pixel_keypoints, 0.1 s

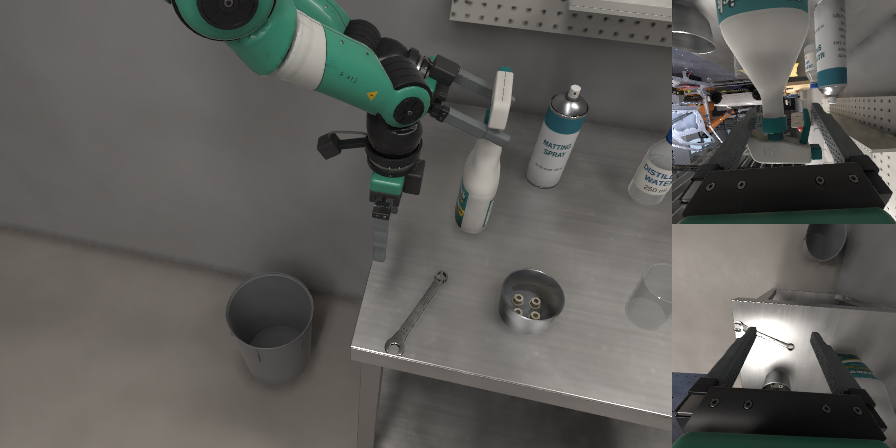R 72 7 835, 1 63 77, 26 -75 61, 80. L 251 -158 871, 91 41 10, 27 -75 61, 80. Base. Camera 784, -1 -63 -77

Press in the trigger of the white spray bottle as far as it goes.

R554418500 L575280505649302506642364506
